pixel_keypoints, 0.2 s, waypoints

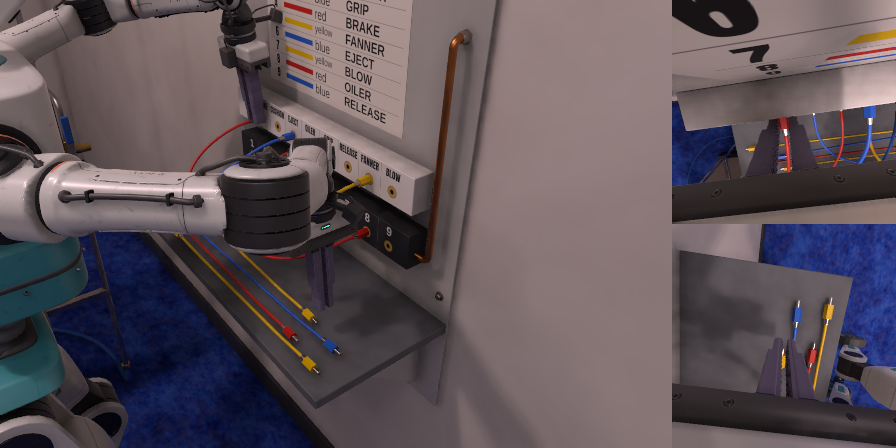R -22 131 960, 5 89 46, -80 31 -51, 6. L -173 -235 1214, 10 80 59, 61 43 -67, 14. Camera 687, 1 -85 -53

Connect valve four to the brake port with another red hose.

R482522502494608503480617500 L406258497420341501415337493
